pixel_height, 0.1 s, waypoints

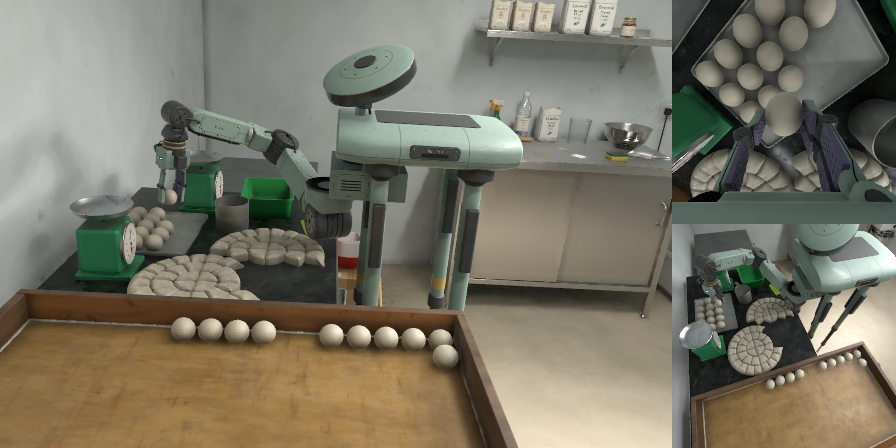R -464 573 1634, -12 99 1, 65 7 75, 44. Base. Camera 717, 2 36 93, 100 -6 0

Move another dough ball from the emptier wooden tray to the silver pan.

R172194120500507500499 B500500500
